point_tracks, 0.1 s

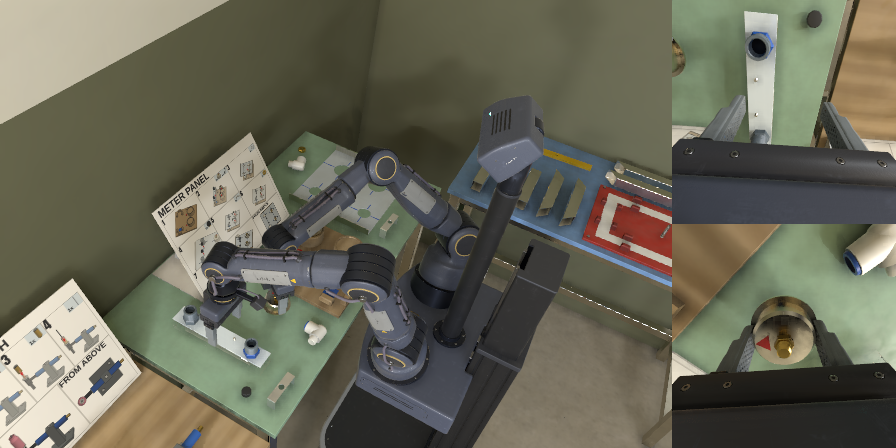R -157 202 1533, -10 70 70, 42 67 -61, 62. L -258 237 1333, -11 71 70, -47 58 -66, 82. Base. Camera 1296, 10 -70 -70
0: (277.6, 269.6, 1.448)
1: (270.7, 287.3, 1.558)
2: (281.7, 310.3, 1.508)
10: (222.7, 293.2, 1.249)
11: (210.2, 341.1, 1.299)
12: (236.8, 310.3, 1.366)
base: (0.000, 0.000, 0.000)

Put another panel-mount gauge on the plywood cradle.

0: (291.6, 254.0, 1.460)
1: (283.2, 274.4, 1.565)
2: (295.8, 293.3, 1.524)
10: (222.7, 293.1, 1.249)
11: (210.2, 341.0, 1.299)
12: (236.8, 310.3, 1.367)
